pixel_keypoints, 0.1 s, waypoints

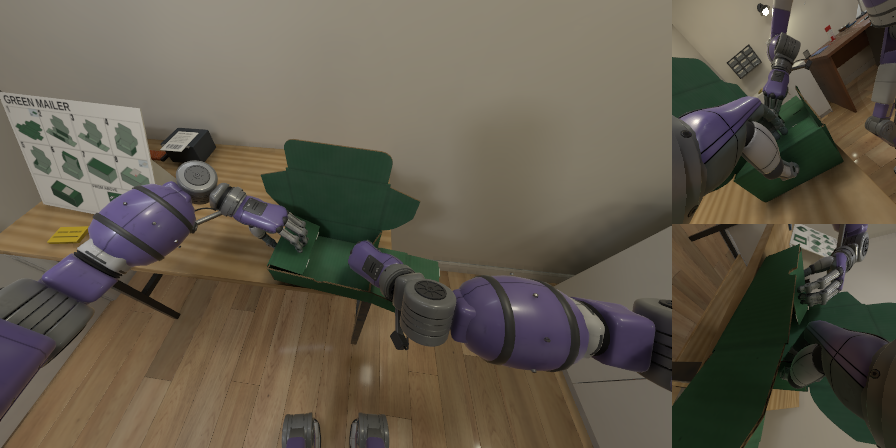R 82 76 530, 27 -8 96, -88 -43 21, 0, tips 11 47 121, 16 57 127, 7 45 63, -10 43 56. L -113 52 523, 35 64 69, -91 5 42, 49, tips 15 -15 124, 21 -79 125, 4 -79 125, -12 -76 122. Base. Head 0 52. Camera 1306, 0 -62 -79

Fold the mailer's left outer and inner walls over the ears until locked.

R526568503537550502530545502t507533479i511452469m500500500r500500500 L426482505439532506461534523t500493499i500504500m500504500r500502500 B500501500 E500500
